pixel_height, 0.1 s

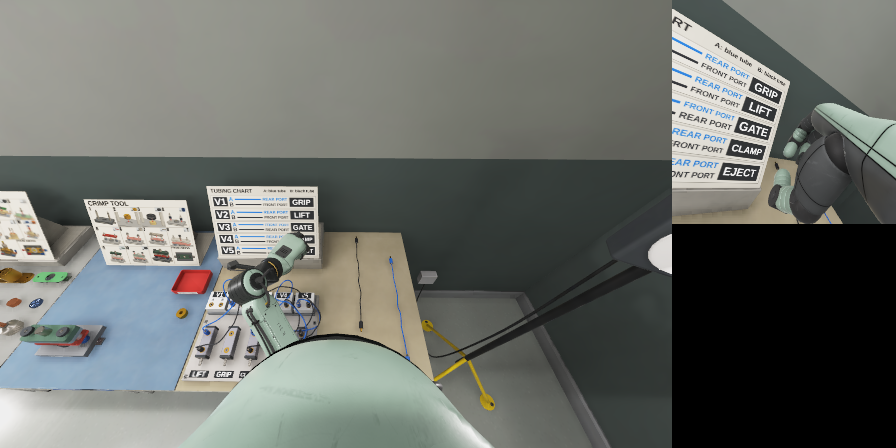R -139 660 446, 12 90 41, 48 -41 77, 9, tips 22 36 128, 23 77 131, 8 53 89, -13 49 80. Base. Head 0 49. Camera 903, 0 75 66, 100 0 0

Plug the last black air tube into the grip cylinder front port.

R307248229502514508501t500500501i500500500m500500500r500500500 B500500500
